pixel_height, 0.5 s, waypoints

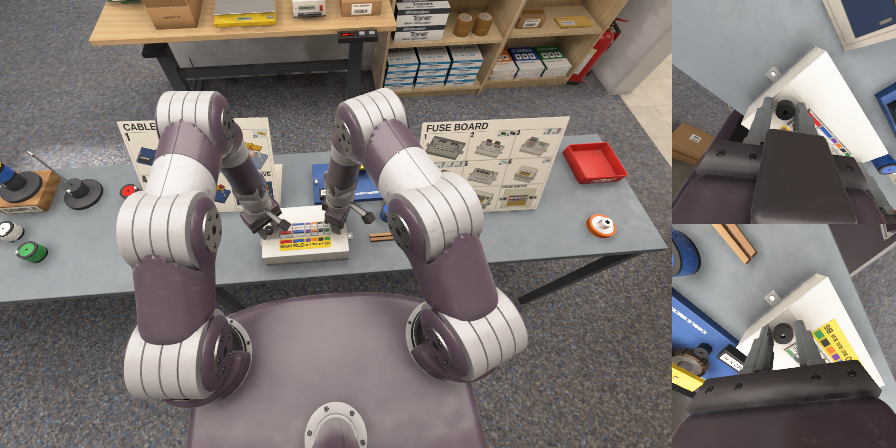R 10 818 423, 0 100 1, -40 1 -92, 33. L -197 818 404, 0 100 0, 74 0 67, 33. Base. Camera 909, 0 89 46, 100 0 0

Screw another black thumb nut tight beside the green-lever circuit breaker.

R338223091500380499500 L267229091500381500500 B500500500
